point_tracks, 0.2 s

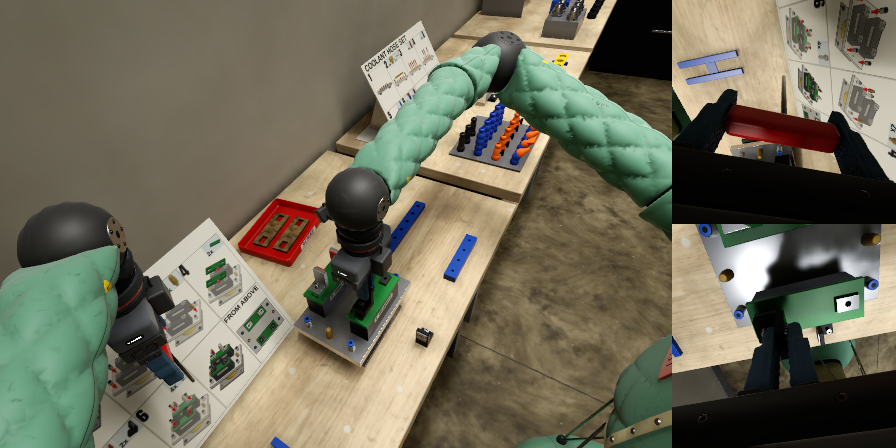R 52 114 672, 11 71 70, 55 -63 55, 10. L -235 169 523, 11 71 70, -53 -56 64, 83. Base. Camera 738, -11 -71 -70
0: (360.3, 241.6, 0.589)
1: (360.3, 294.2, 0.664)
2: (368.9, 281.9, 0.680)
10: (118.7, 296.3, 0.439)
11: (154.2, 319.6, 0.557)
12: (172.5, 377.4, 0.490)
base: (0.000, 0.000, 0.000)

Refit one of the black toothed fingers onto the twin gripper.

0: (360.4, 242.9, 0.590)
1: (361.6, 293.1, 0.668)
2: (367.4, 284.9, 0.679)
10: (118.9, 296.2, 0.439)
11: (156.1, 325.3, 0.548)
12: (170.3, 370.3, 0.497)
